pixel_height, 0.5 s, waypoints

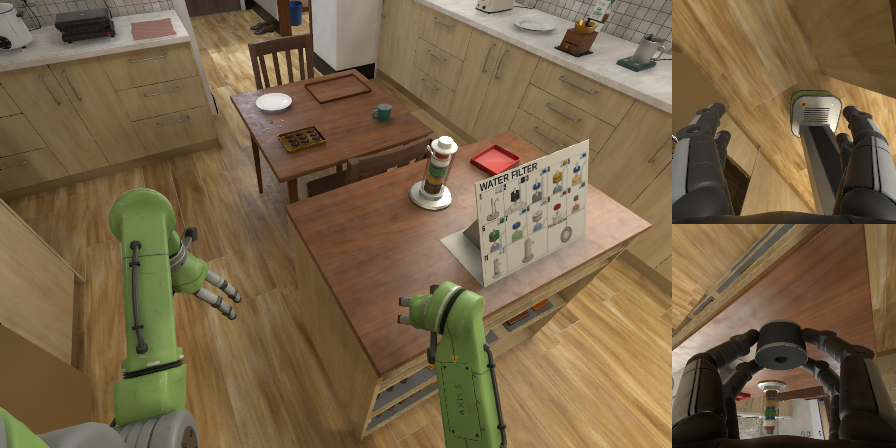R 196 691 353, 6 89 45, -99 0 12, 44, tips 18 -34 146, 18 26 145, -18 25 145, -18 -30 146. L -277 599 327, 0 100 0, 100 0 -8, 126, tips 18 74 147, 18 -74 147, -18 -74 147, -18 74 147. Base. Head 4 48. Camera 799, 0 74 67, 100 0 0

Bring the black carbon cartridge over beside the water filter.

R422312109500500500485t501507499i501484496m501487497r501520495 L196303201500500500500 B500546489
